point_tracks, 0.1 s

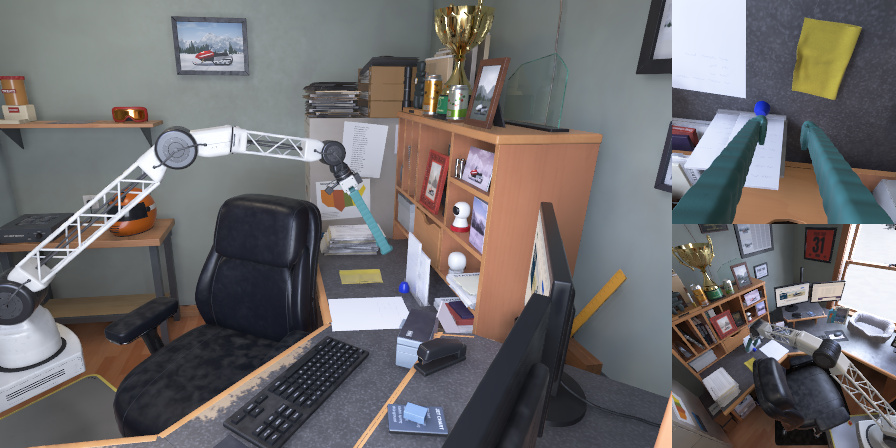R 182 76 1654, 49 80 34, -12 -32 94, 61. Camera 771, 1 -95 -32
0: (367.5, 217.5, 1.613)
1: (384.2, 246.3, 1.616)
2: (379.5, 238.7, 1.692)

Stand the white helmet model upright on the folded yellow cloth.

0: (372.0, 214.5, 1.565)
1: (392.8, 242.1, 1.564)
2: (387.1, 234.2, 1.644)
